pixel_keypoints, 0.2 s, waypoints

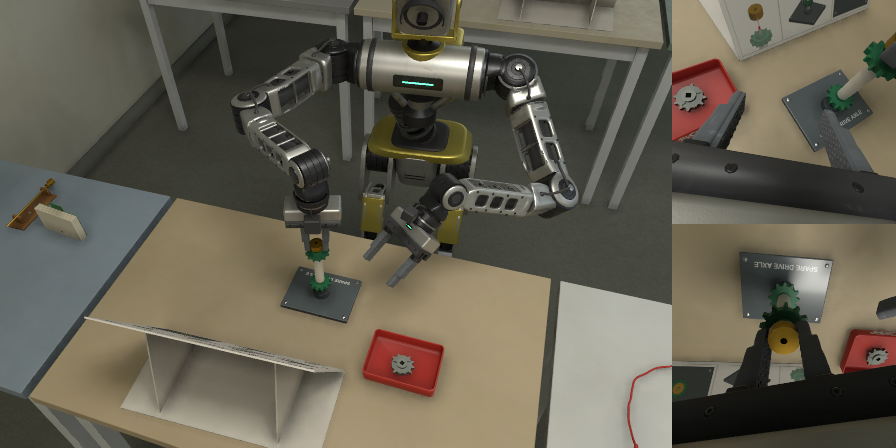R -41 42 1193, 4 69 72, 100 -2 -4, 27. L 94 91 1181, -63 75 20, -52 -60 61, 75. Base. Camera 1070, -5 -69 -72

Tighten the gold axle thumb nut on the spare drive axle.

R475467500471524505488533495 L581500500 B500500500
